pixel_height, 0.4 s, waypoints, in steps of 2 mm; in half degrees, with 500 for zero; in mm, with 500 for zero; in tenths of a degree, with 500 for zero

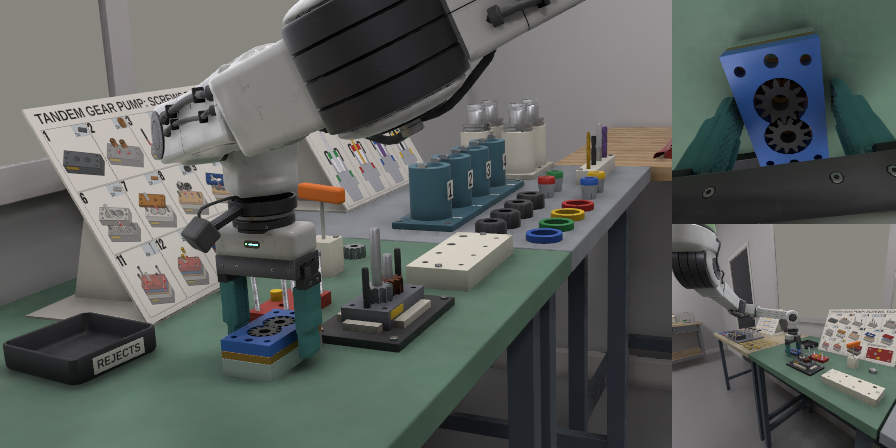R -84 305 855, 0 100 0, -88 0 47, 75. Base. Camera 1169, -1 21 98, 100 6 0

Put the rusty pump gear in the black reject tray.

R277252477500500500500 B500500500
